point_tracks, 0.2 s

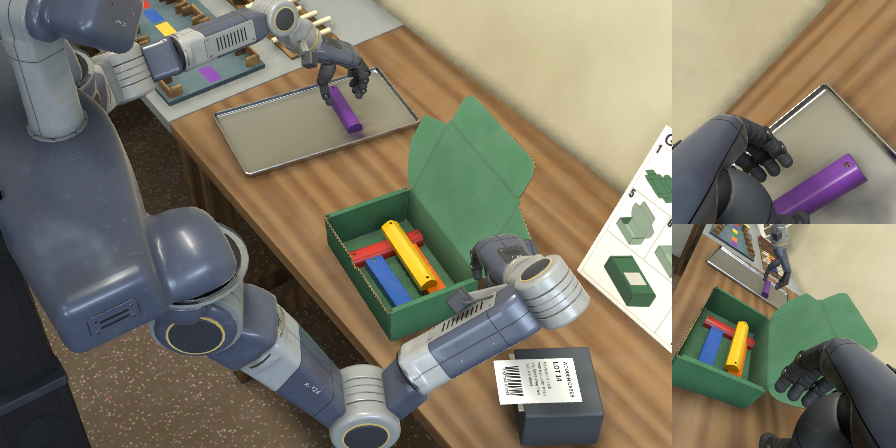R 212 91 1424, -2 51 86, -20 -85 50, 39, tips 15 20 124, 21 74 125, 4 74 126, -13 75 122, -27 77 110. L 15 -250 1968, 6 70 71, -94 29 -20, 42, tips 15 -18 125, 21 -75 125, 4 -75 125, -12 -76 122, -28 -78 109. Base. Camera 1259, -3 -71 -70
0: (499.9, 246.4, 1.321)
1: (492.5, 307.1, 1.409)
2: (480.9, 269.9, 1.439)
3: (0.015, 0.020, 0.124)
4: (0.021, 0.074, 0.125)
5: (0.004, 0.074, 0.126)
6: (-0.013, 0.075, 0.122)
7: (-0.027, 0.077, 0.110)
10: (338.9, 42.8, 1.882)
11: (327.7, 98.2, 1.961)
12: (357.7, 89.6, 1.974)
13: (0.015, -0.018, 0.125)
14: (0.021, -0.075, 0.125)
15: (0.004, -0.075, 0.125)
16: (-0.012, -0.076, 0.122)
17: (-0.028, -0.078, 0.109)
base: (0.000, 0.000, 0.000)

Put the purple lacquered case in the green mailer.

0: (500.1, 246.6, 1.320)
1: (492.7, 307.2, 1.409)
2: (481.1, 270.0, 1.438)
3: (0.015, 0.019, 0.124)
4: (0.021, 0.073, 0.125)
5: (0.004, 0.075, 0.126)
10: (339.0, 49.8, 1.894)
11: (327.9, 104.5, 1.973)
12: (357.7, 95.9, 1.986)
14: (0.021, -0.076, 0.125)
16: (-0.013, -0.076, 0.122)
